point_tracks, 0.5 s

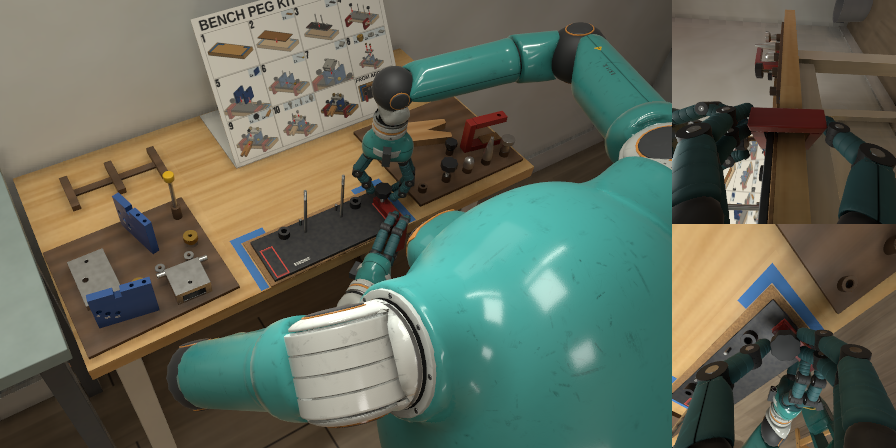R 89 -67 1219, -2 65 76, 99 11 -6, 28, tips 0 -23 146, 12 22 147, -12 22 147. L 118 18 1235, 43 -67 60, -4 65 75, 70, tips 0 47 145, 12 -41 147, -12 -40 147. Base. Camera 934, 3 -66 -75
0: (387.1, 140.3, 1.128)
1: (369.3, 186.2, 1.221)
2: (394.3, 188.9, 1.218)
3: (0.000, -0.023, 0.146)
4: (0.012, 0.022, 0.147)
5: (-0.012, 0.022, 0.147)
10: (371.4, 277.8, 1.162)
11: (393.8, 247.3, 1.269)
12: (398.8, 217.0, 1.201)
13: (0.000, 0.047, 0.145)
14: (0.012, -0.041, 0.147)
15: (-0.012, -0.040, 0.147)
base: (0.000, 0.000, 0.000)

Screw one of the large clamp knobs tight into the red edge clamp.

0: (388.1, 140.0, 1.129)
1: (378.1, 182.2, 1.228)
2: (386.7, 192.3, 1.212)
3: (0.000, -0.012, 0.143)
4: (0.012, 0.014, 0.145)
5: (-0.012, 0.014, 0.145)
10: (371.4, 277.5, 1.162)
11: (394.2, 244.6, 1.262)
12: (398.5, 219.3, 1.205)
13: (0.000, 0.022, 0.142)
14: (0.012, -0.024, 0.144)
15: (-0.012, -0.023, 0.144)
